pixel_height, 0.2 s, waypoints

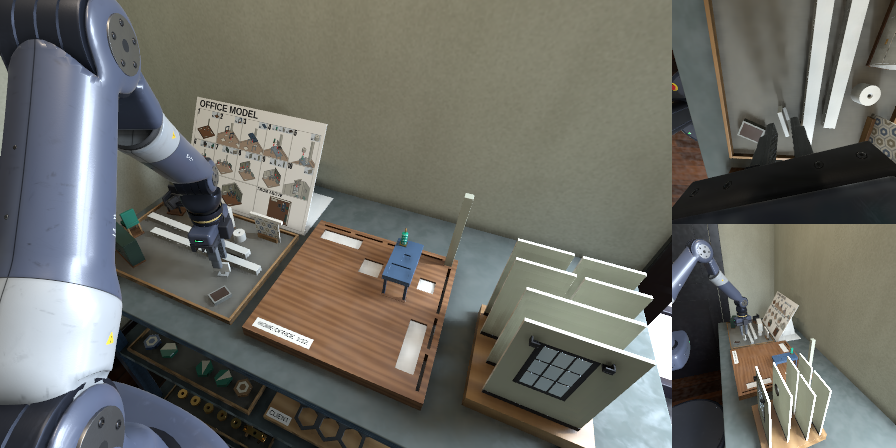R -262 595 573, 0 100 0, 9 0 100, 22. Base. Camera 660, 1 65 76, 100 -1 0

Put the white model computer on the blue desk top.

R220261053 B500500500
